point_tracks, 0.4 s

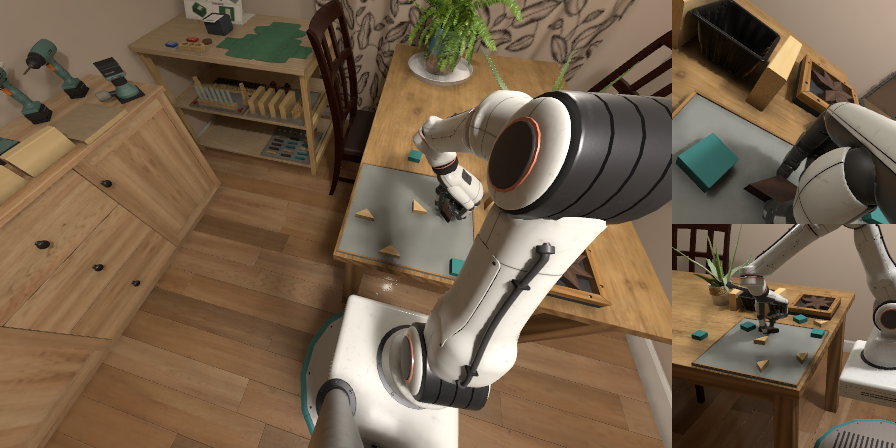R 377 -51 777, 0 52 85, 91 35 -21, 15, tips 21 40 177, 22 92 179, 9 61 106, -14 57 94, -30 56 84. Base. Camera 668, 0 -52 -85
0: (464.1, 183.9, 0.674)
1: (441.8, 206.0, 0.780)
2: (452.4, 209.5, 0.773)
3: (0.021, 0.040, 0.177)
4: (0.022, 0.092, 0.179)
5: (0.009, 0.061, 0.106)
6: (-0.014, 0.057, 0.094)
7: (-0.030, 0.056, 0.084)
base: (0.000, 0.000, 0.000)

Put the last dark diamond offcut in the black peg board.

0: (464.1, 183.9, 0.674)
1: (444.1, 206.8, 0.779)
2: (450.1, 208.8, 0.775)
3: (0.023, 0.059, 0.172)
4: (0.024, 0.074, 0.173)
5: (0.009, 0.061, 0.100)
6: (-0.014, 0.057, 0.089)
7: (-0.029, 0.056, 0.080)
